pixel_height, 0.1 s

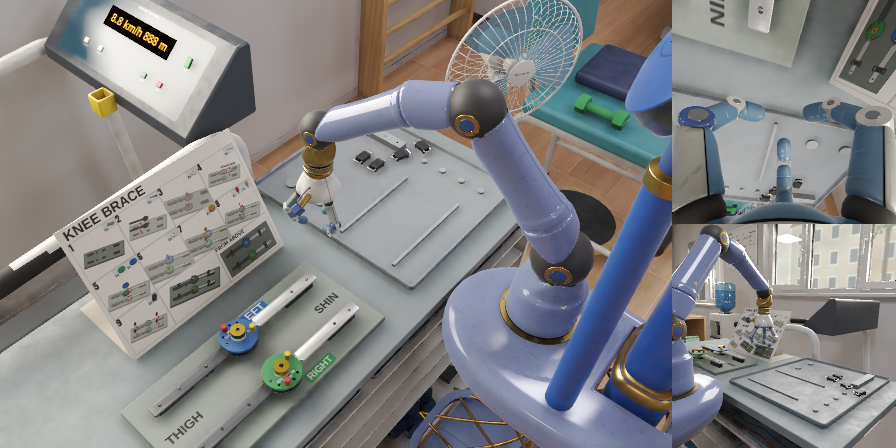R -28 1029 999, -1 100 0, -56 0 83, 46, tips 0 -31 133, 27 15 133, -27 16 133. Base. Camera 1138, 1 72 69, 100 -1 0

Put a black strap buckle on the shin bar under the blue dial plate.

R327210106500495499501t500499500i500500500m500500500 B500500500
